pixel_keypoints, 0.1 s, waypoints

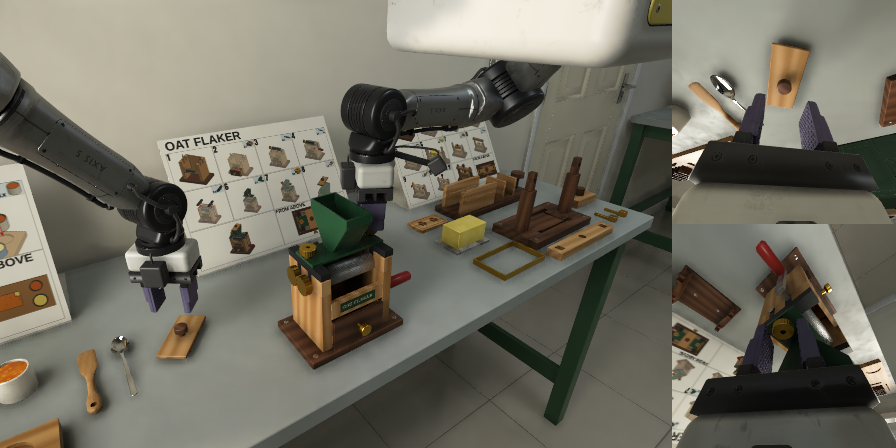R 56 -11 677, 1 89 46, 7 46 -89, 32. L -266 124 672, 0 89 45, 100 1 -3, 44. Base. Camera 1349, -1 -89 -45

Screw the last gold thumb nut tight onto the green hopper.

R535383502523480493544496509 L324516500357612500319611500 B500500500
